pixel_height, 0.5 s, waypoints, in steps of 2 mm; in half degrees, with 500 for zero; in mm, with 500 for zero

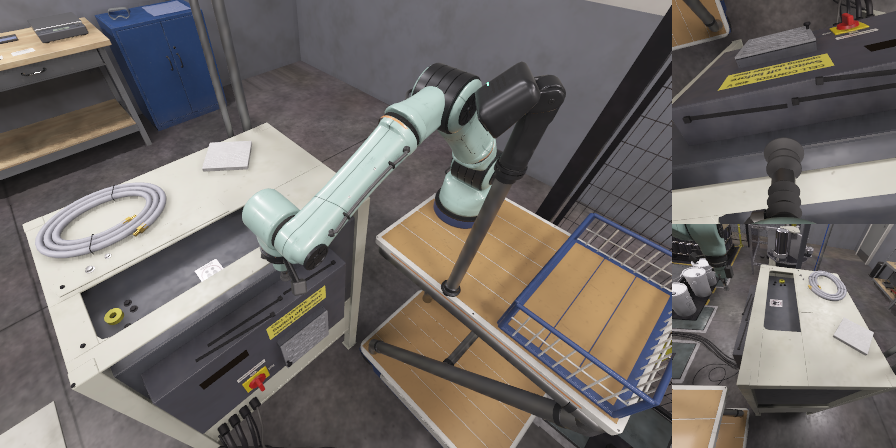R -110 594 383, -1 100 7, -75 3 -66, 40. Camera 1745, 0 74 67, 100 0 0

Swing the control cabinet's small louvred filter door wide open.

R280335490514499510500
